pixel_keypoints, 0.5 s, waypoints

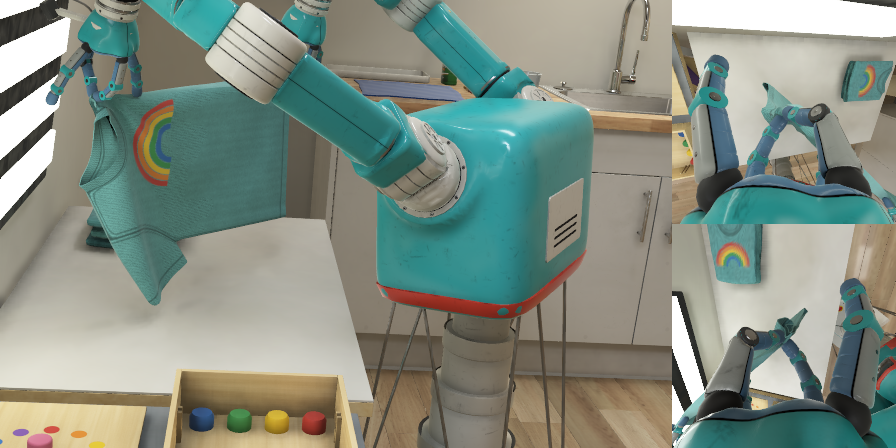R -86 -263 1714, -33 81 47, 69 55 -47, 0, tips 0 -8 121, 75 0 121, 0 6 119, -75 0 122. L -348 -189 1410, -32 83 46, -71 -54 46, 0, tips 0 7 120, 75 0 122, 0 -4 119, -75 0 122. Base. Camera 1343, 8 -96 -28

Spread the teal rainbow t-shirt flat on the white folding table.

R454177507419258504427268507t500523482i500500500m500470472r500500500 L299192477262293475272305478t500479483i501500500m500529472 B500500500
